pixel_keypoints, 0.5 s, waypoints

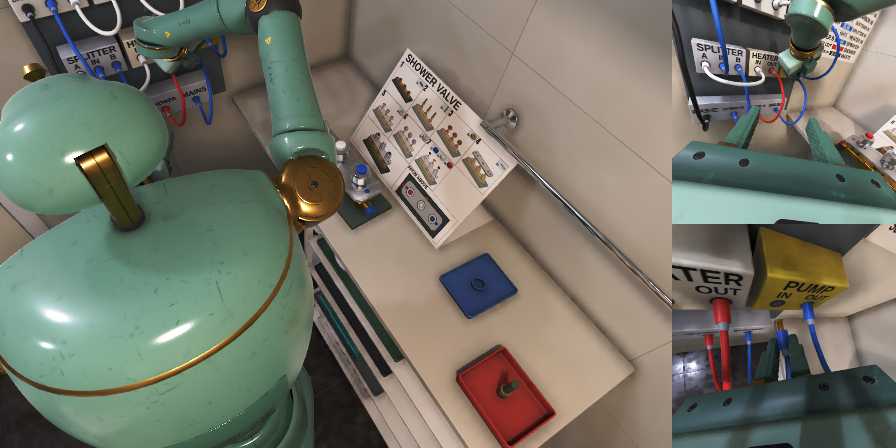R -344 -408 1092, 6 -18 98, 74 -65 -17, 15. L -380 -180 923, 0 -76 65, 100 4 4, 64. Base. Camera 1762, 6 -55 -84

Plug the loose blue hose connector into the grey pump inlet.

R336229507354248505360240507 L299428500 B500500500
